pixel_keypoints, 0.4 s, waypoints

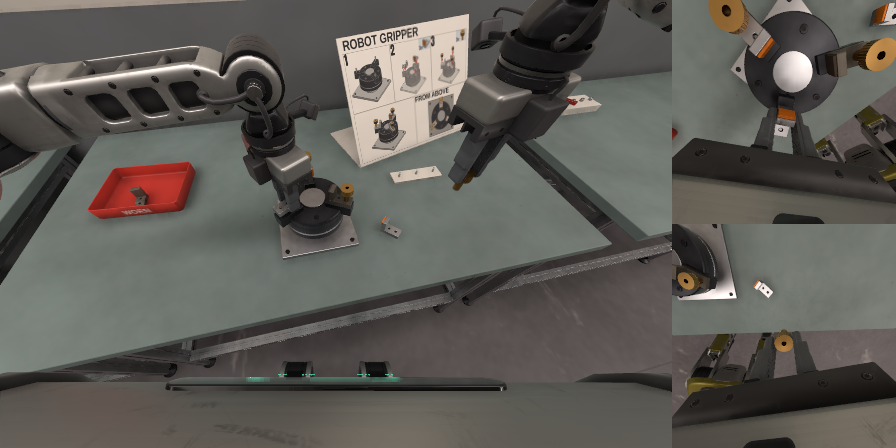R 189 -78 323, 0 58 82, 92 -32 23, 24. L -89 -45 418, 0 57 82, 67 61 -43, 21. Base. Head 0 55. Camera 1292, 0 -57 -82

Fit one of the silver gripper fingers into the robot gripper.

R687280498619423501640413497 L438385517455470524450461502 B500500500
